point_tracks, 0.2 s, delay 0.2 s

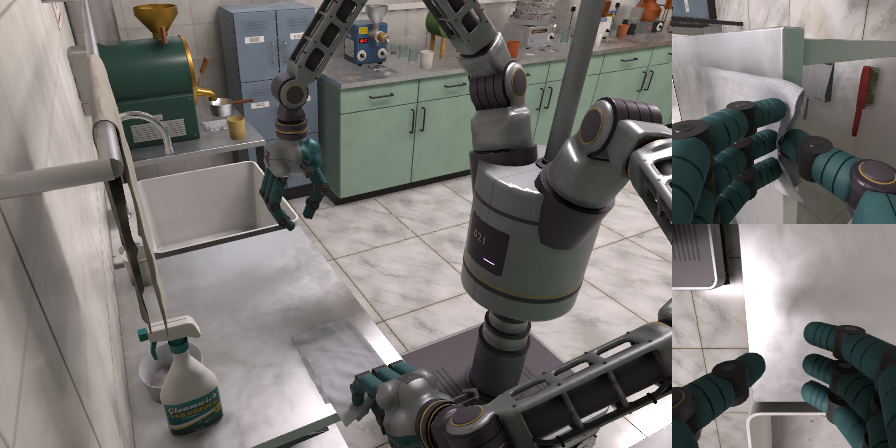R -112 -31 1362, 1 85 52, -91 23 -36, 40, tips 0 -35 232, 37 33 234, 0 33 234, -37 33 235. L 86 363 985, -32 18 93, 27 96 -9, 0, tips 0 11 230, 37 -10 233, 0 -17 235, -37 -14 233. Camera 1695, 0 -86 -52
0: (293.4, 173.6, 1.300)
1: (305.4, 209.7, 1.373)
2: (285.7, 214.3, 1.351)
3: (0.000, -0.035, 0.232)
4: (0.037, 0.033, 0.234)
5: (0.000, 0.033, 0.234)
6: (-0.037, 0.033, 0.235)
10: (403.7, 411.0, 0.873)
11: (378.3, 405.1, 0.984)
12: (375.5, 395.4, 0.986)
13: (0.000, 0.011, 0.230)
14: (0.037, -0.010, 0.233)
15: (0.000, -0.017, 0.235)
16: (-0.037, -0.014, 0.233)

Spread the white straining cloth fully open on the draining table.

0: (293.4, 173.6, 1.300)
1: (305.5, 209.7, 1.373)
2: (285.5, 214.3, 1.351)
3: (0.000, -0.036, 0.231)
5: (0.000, 0.032, 0.234)
6: (-0.037, 0.033, 0.234)
10: (403.6, 408.6, 0.872)
11: (378.4, 403.7, 0.982)
12: (375.6, 394.0, 0.984)
13: (0.000, 0.005, 0.228)
14: (0.037, -0.010, 0.232)
15: (0.000, -0.010, 0.233)
16: (-0.037, -0.014, 0.232)
